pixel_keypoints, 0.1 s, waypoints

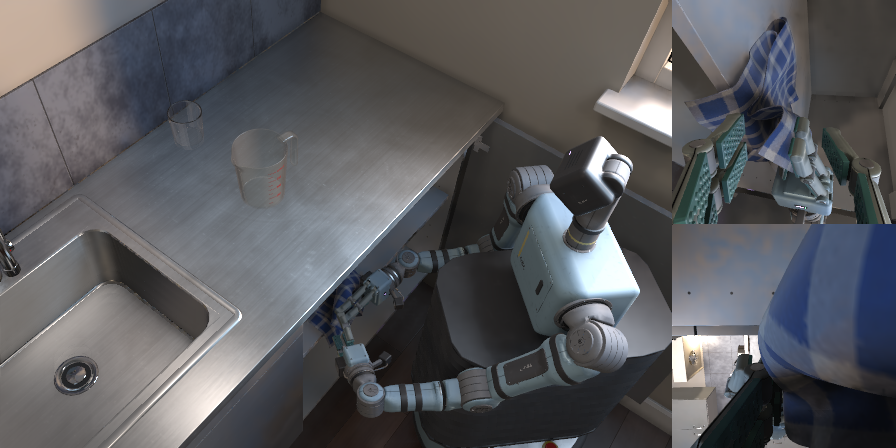R 22 232 1736, -73 54 -42, -1 60 80, 2. L 15 265 1709, -27 -57 78, -3 -80 -60, 65. Camera 2090, 4 -62 -78

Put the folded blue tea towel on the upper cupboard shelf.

R540594500508633502508637499 L519706500505636500506672500
